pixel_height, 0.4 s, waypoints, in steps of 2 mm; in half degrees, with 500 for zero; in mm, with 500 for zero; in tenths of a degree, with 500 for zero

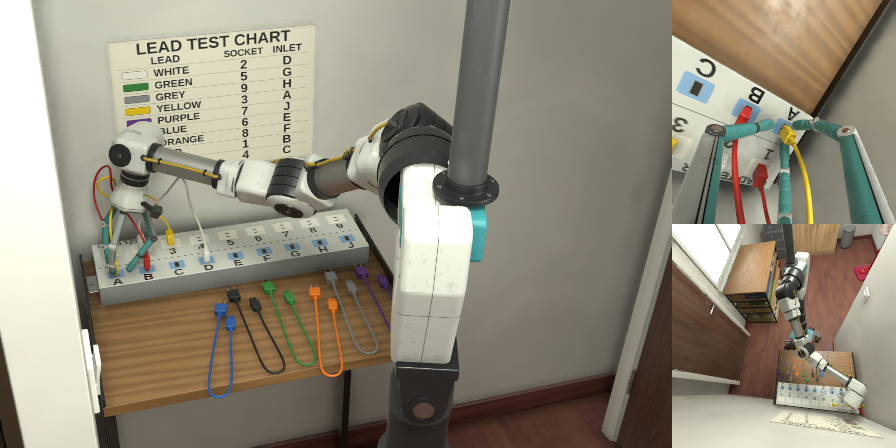R -431 1227 1648, -22 96 -18, -92 -26 -30, 32, tips 0 -23 200, 18 11 199, -19 12 200. Base. Camera 2116, 2 56 83, 100 -3 0

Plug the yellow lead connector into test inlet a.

R118263448512504500468t500521493i477486490m524485491 B500500500
